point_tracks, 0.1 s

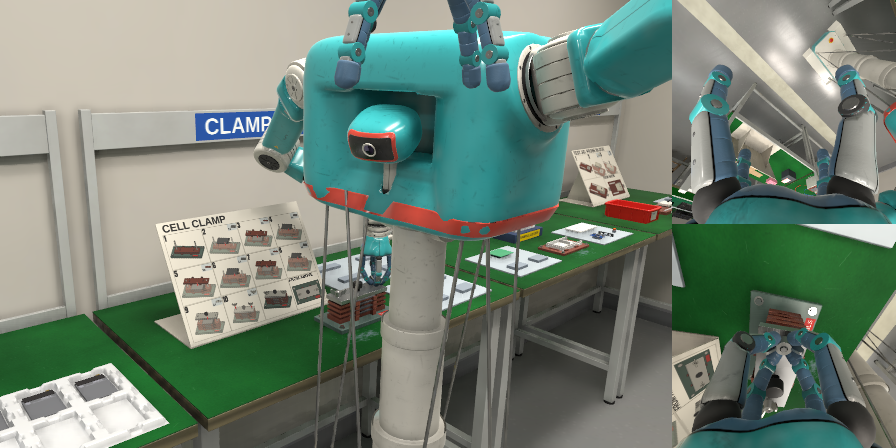R 104 150 1512, -1 97 25, 12 25 -96, 12, tips 0 -14 123, 14 0 123, 0 11 123, -11 0 123. L 62 -116 443, -2 97 25, -67 -20 72, 126, tips 0 73 123, 73 0 123, 0 -73 123, -73 0 123. Base. Camera 614, 2 -97 -25
0: (375.8, 236.0, 1.482)
1: (373.2, 277.5, 1.527)
2: (375.5, 281.7, 1.497)
3: (0.000, -0.014, 0.123)
4: (0.014, 0.000, 0.123)
5: (0.000, 0.011, 0.123)
6: (-0.011, 0.000, 0.123)
10: (424.0, -98.8, 0.412)
11: (350.4, 72.0, 0.495)
12: (497.0, 74.4, 0.390)
13: (0.000, 0.073, 0.123)
14: (0.073, 0.000, 0.123)
15: (0.000, -0.073, 0.123)
16: (-0.073, 0.000, 0.123)
base: (0.000, 0.000, 0.000)

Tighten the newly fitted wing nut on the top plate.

0: (375.8, 235.6, 1.483)
1: (374.4, 277.9, 1.522)
2: (374.3, 280.5, 1.503)
3: (0.000, -0.006, 0.119)
4: (0.000, 0.000, 0.117)
5: (0.000, 0.001, 0.117)
6: (0.000, 0.000, 0.117)
10: (424.0, -98.9, 0.412)
11: (350.6, 71.8, 0.495)
12: (497.1, 74.2, 0.390)
